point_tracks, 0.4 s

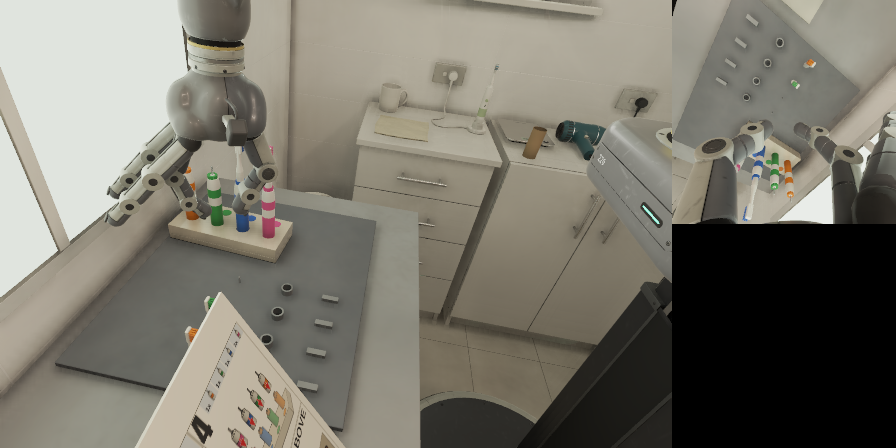R -157 -30 525, -14 82 56, -91 11 -39, 27, tips 0 -27 176, 30 124 157, 0 24 178, -30 125 156. Base. Camera 523, 10 -81 -58
0: (217.8, 116.1, 0.458)
1: (237.9, 199.6, 0.534)
2: (202.7, 202.6, 0.516)
3: (0.000, -0.027, 0.176)
4: (0.030, 0.124, 0.157)
5: (0.000, 0.024, 0.178)
6: (-0.030, 0.125, 0.156)
base: (0.000, 0.000, 0.000)

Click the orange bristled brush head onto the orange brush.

0: (196.0, 165.0, 0.430)
1: (220.3, 248.0, 0.503)
2: (183.1, 246.1, 0.495)
3: (0.000, -0.026, 0.176)
5: (0.000, 0.023, 0.178)
